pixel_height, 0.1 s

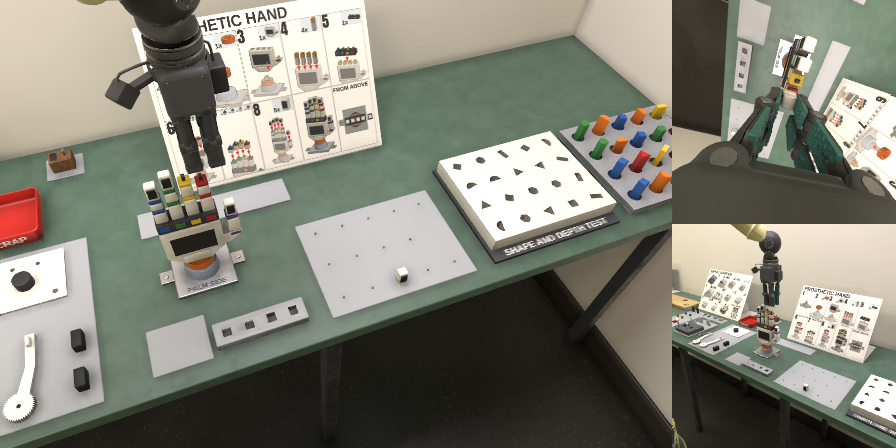R -168 484 505, 1 100 0, -36 0 93, 18. Base. Camera 751, 2 78 62, 100 -2 0

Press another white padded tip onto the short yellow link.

R188151264500500501492 B500500500
